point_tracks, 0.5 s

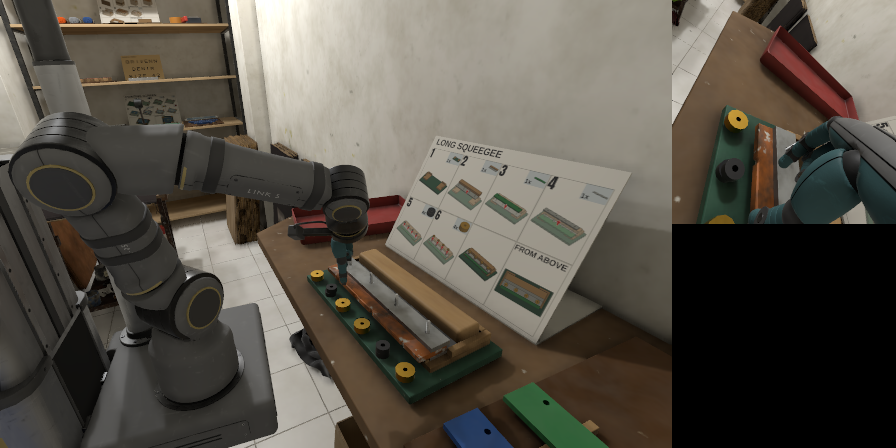R 15 86 665, 4 91 40, 8 -41 91, 29, tips 12 11 105, 13 68 106, 5 36 61. Base. Camera 1280, -5 -91 -40
0: (340.7, 209.5, 0.616)
1: (342.4, 275.9, 0.643)
2: (343.8, 262.2, 0.687)
3: (0.012, 0.011, 0.105)
4: (0.013, 0.068, 0.106)
5: (0.005, 0.036, 0.061)
base: (0.000, 0.000, 0.000)

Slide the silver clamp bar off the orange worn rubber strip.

0: (377.0, 210.2, 0.587)
1: (364.8, 277.2, 0.621)
2: (385.2, 268.4, 0.647)
3: (0.012, 0.010, 0.105)
4: (0.012, 0.068, 0.105)
5: (0.005, 0.036, 0.062)
